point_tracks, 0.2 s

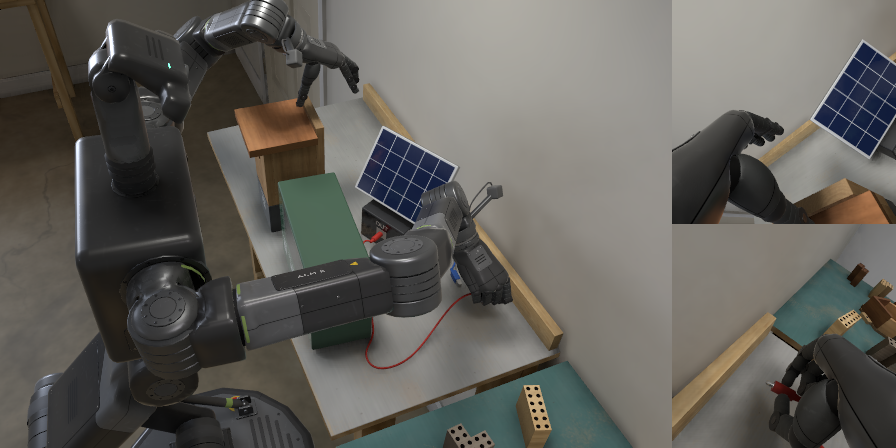R 304 139 1252, 20 63 75, 51 59 -63, 2, tips 18 34 106, 18 58 108, 7 44 67, -10 41 60, -21 40 54. L -17 -265 1301, 4 63 77, -93 30 -21, 96, tips 15 12 123, 21 -106 124, 4 -106 125, -13 -107 122, -28 -104 102. Base. Camera 1049, 0 -71 -71
0: (489.1, 258.1, 1.162)
1: (486.3, 290.4, 1.259)
2: (493.7, 297.8, 1.246)
3: (0.018, 0.034, 0.106)
4: (0.018, 0.058, 0.108)
5: (0.007, 0.044, 0.067)
6: (-0.010, 0.041, 0.060)
7: (-0.021, 0.040, 0.054)
10: (323.5, 42.8, 1.208)
11: (299.6, 100.5, 1.289)
12: (352.8, 85.5, 1.313)
13: (0.015, 0.012, 0.123)
14: (0.021, -0.106, 0.124)
15: (0.004, -0.106, 0.125)
16: (-0.013, -0.107, 0.122)
17: (-0.028, -0.104, 0.102)
base: (0.000, 0.000, 0.000)

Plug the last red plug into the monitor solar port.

0: (487.0, 254.0, 1.153)
1: (484.4, 287.3, 1.250)
2: (491.2, 294.0, 1.237)
3: (0.018, 0.036, 0.106)
4: (0.019, 0.055, 0.106)
10: (323.5, 42.9, 1.208)
11: (299.7, 100.5, 1.289)
12: (352.8, 85.5, 1.313)
